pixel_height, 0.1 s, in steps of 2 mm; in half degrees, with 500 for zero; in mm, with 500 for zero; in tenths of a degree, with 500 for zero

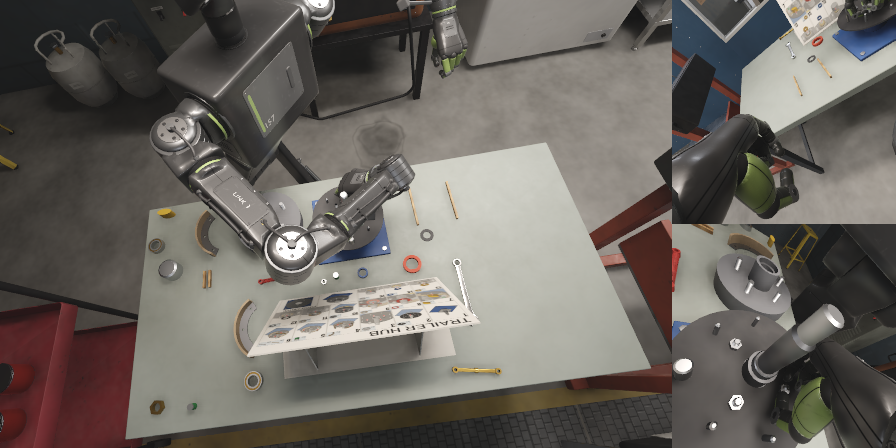R -44 840 425, 0 100 -1, -90 1 44, 6, tips 17 32 106, 18 62 107, 7 43 69, -10 40 61, -22 40 55. L 209 746 781, 1 100 0, -27 0 96, 8, tips 18 -30 106, 18 -63 108, 7 -43 74, -10 -40 66, -22 -39 60. Base. Camera 1761, -10 91 40, 99 11 0

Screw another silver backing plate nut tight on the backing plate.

R354203460499449500501t500499500i499502500m500500502r500500502l501500502 L438070507500500500499t500500500i500501500m500500500r500500500l501500499 B500500500
